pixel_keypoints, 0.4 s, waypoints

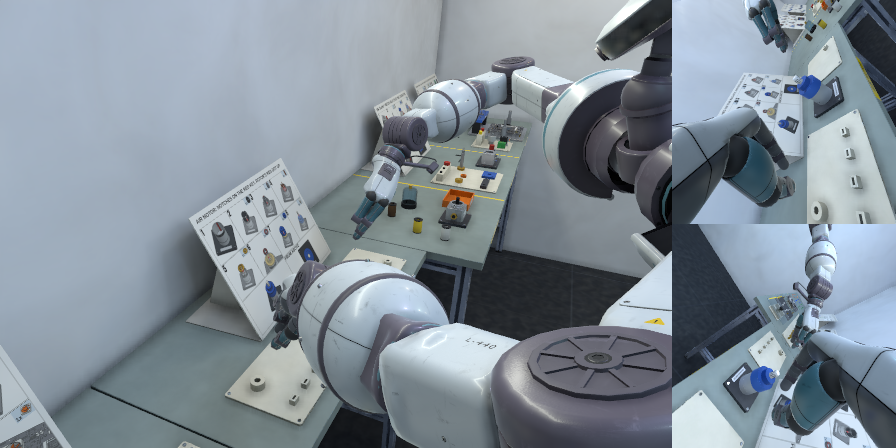R 56 11 1132, -45 81 37, -23 30 -93, 12, tips 21 35 153, 23 81 155, 9 54 93. L -103 198 891, -47 72 51, 2 59 -81, 4, tips 22 -40 153, 24 -76 155, 8 -54 93. Camera 684, 2 -90 -44

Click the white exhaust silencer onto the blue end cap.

R552444527529504529527512525t500500500i500501500m500500500 L472597499443670497444651502t500500500i500501500m500500500
